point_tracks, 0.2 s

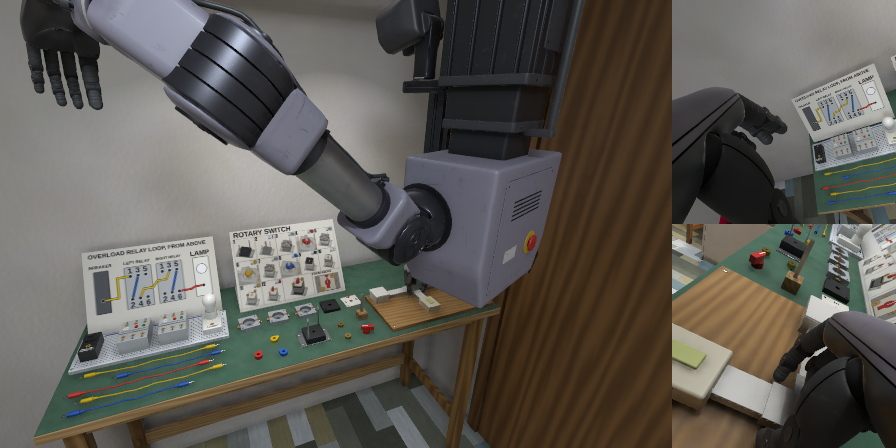R 316 261 1323, 4 99 16, -95 9 -31, 28, tips 15 17 124, 23 75 126, 5 44 73, -11 40 65, -27 38 59. L -380 -191 517, -1 94 35, 66 27 -70, 96, tips 15 12 123, 26 -105 124, 5 -106 125, -16 -106 122, -40 -102 103. Base. Camera 746, 1 -94 -35
0: (414.9, 259.7, 1.303)
1: (420.3, 288.2, 1.330)
2: (409.8, 290.1, 1.315)
3: (0.015, 0.017, 0.124)
4: (0.023, 0.075, 0.126)
5: (0.005, 0.044, 0.073)
6: (-0.011, 0.040, 0.065)
7: (-0.027, 0.038, 0.059)
10: (67.4, 9.4, 0.475)
11: (94.7, 100.0, 0.477)
12: (83.9, 99.2, 0.558)
13: (0.015, 0.012, 0.123)
14: (0.026, -0.105, 0.124)
15: (0.005, -0.106, 0.125)
16: (-0.016, -0.106, 0.122)
17: (-0.040, -0.102, 0.103)
base: (0.000, 0.000, 0.000)

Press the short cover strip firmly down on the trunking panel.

0: (415.9, 260.3, 1.298)
1: (421.3, 288.9, 1.325)
2: (410.7, 290.8, 1.310)
3: (0.015, 0.016, 0.124)
4: (0.024, 0.075, 0.126)
5: (0.005, 0.043, 0.073)
6: (-0.012, 0.040, 0.066)
10: (67.4, 9.3, 0.475)
11: (94.7, 100.0, 0.477)
12: (83.9, 99.2, 0.558)
